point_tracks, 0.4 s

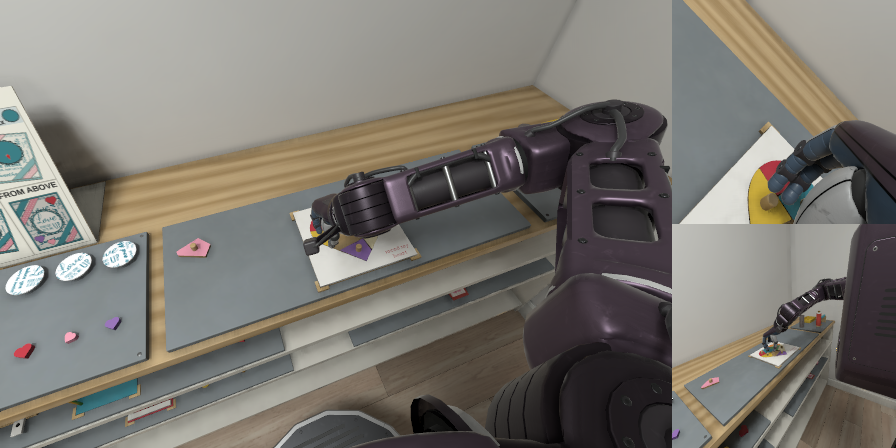R -17 21 569, -1 60 80, -45 -72 54, 24, tips 12 21 104, 20 58 105, 5 58 105, -8 34 56, -17 33 50. Base. Head -22 52. Camera 532, 0 -61 -79
0: (325.2, 189.5, 0.473)
1: (331.3, 243.5, 0.557)
2: (320.9, 225.8, 0.581)
3: (0.012, 0.021, 0.104)
4: (0.020, 0.058, 0.105)
5: (0.005, 0.058, 0.105)
6: (-0.008, 0.034, 0.056)
7: (-0.017, 0.033, 0.050)
base: (0.000, 0.000, 0.000)
head: (-0.383, 0.908)

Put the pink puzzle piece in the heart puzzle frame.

0: (278.2, 187.0, 0.471)
1: (291.9, 241.5, 0.555)
2: (282.4, 224.2, 0.578)
